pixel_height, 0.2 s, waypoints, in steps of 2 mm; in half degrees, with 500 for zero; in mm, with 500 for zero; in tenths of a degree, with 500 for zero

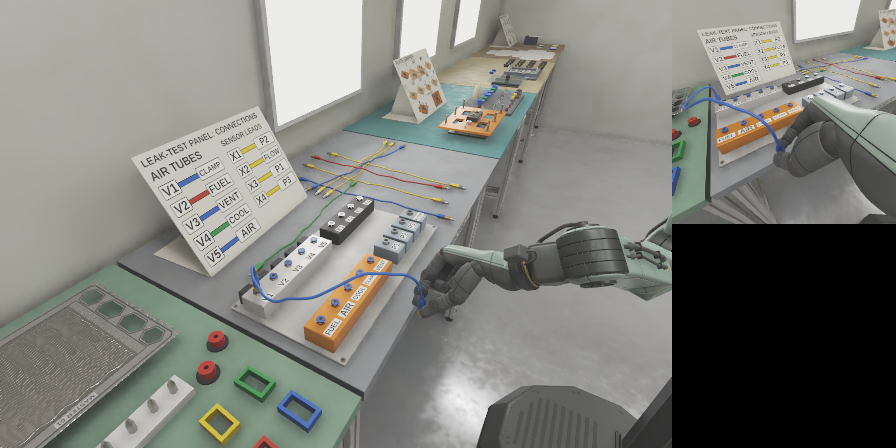R 148 476 470, -62 77 -16, -25 1 97, 0, tips 19 43 148, 22 69 150, 8 54 75, -14 52 68. Base. Camera 1410, -1 55 84, 100 2 0

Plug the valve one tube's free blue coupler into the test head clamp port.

R419276485500502501501t503526490i505475489m500500500r500500500 B500500500
